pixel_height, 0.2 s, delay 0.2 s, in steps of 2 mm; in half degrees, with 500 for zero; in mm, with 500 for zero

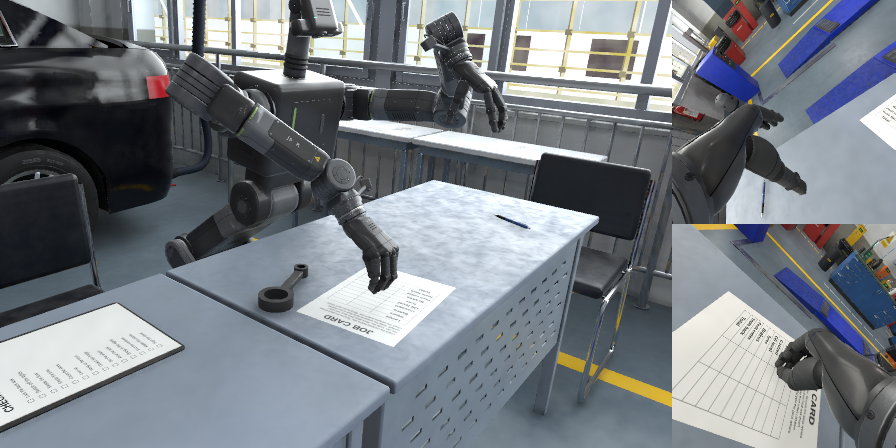R 104 468 1000, 1 100 0, 84 -1 -55, 0, tips 15 47 122, 22 56 125, 4 56 124, -13 57 122, -28 58 110. L 321 181 1265, 0 100 0, -78 0 63, 96, tips 15 12 123, 21 -106 124, 4 -106 125, -13 -107 122, -28 -104 102. Camera 1259, 2 33 94, 100 -5 0

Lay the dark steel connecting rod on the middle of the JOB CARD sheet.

R343259416500487501554t500465502i500525500m500526501r501524499l501524499 L471122539
